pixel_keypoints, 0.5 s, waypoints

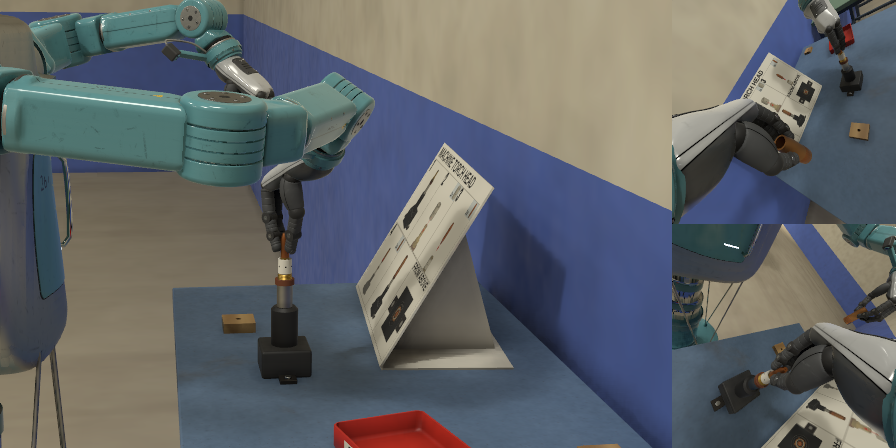R -70 24 1543, -1 98 21, -59 -17 79, 4, tips 15 35 125, 24 54 126, 6 55 126. L -143 -137 1846, -1 98 22, -87 -12 48, 18, tips 15 -30 124, 24 -64 125, 6 -63 124. Base. Camera 545, 2 -98 -22

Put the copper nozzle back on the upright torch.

R449397500447527500451522500t503517494i498494497m499493496 L413265500408373498419375502t503475490i496516494m500512495 B500500500
